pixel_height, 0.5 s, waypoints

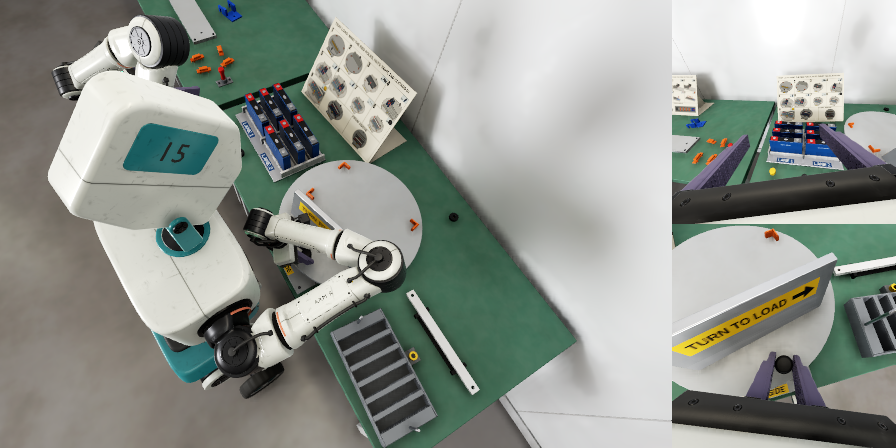R -20 994 372, 41 91 6, 13 1 -99, 30. L -377 756 788, 70 43 57, 66 -8 -75, 128. Base. Camera 1096, 6 90 43, 100 -6 0

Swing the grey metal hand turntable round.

R341271101500506489495 L180077339500500500500 B500500500
